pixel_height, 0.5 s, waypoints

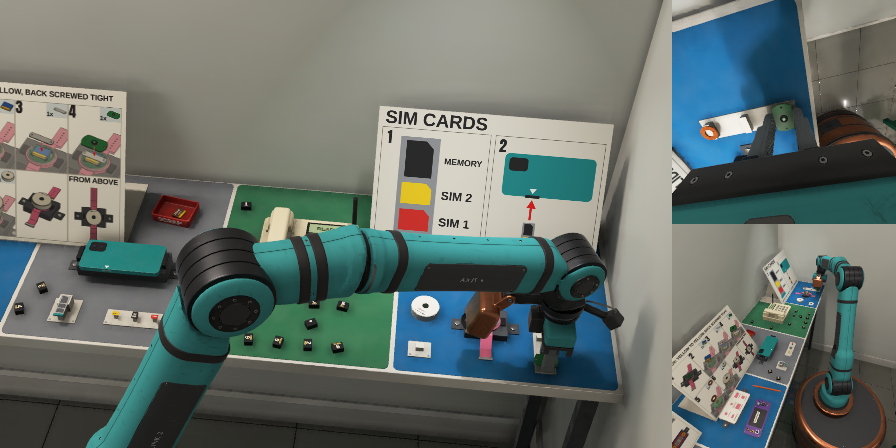R 388 1289 1028, 0 100 0, -10 0 -99, 26. Camera 1312, 1 69 72, 100 -2 0

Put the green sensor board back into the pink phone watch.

R546356024500500500498
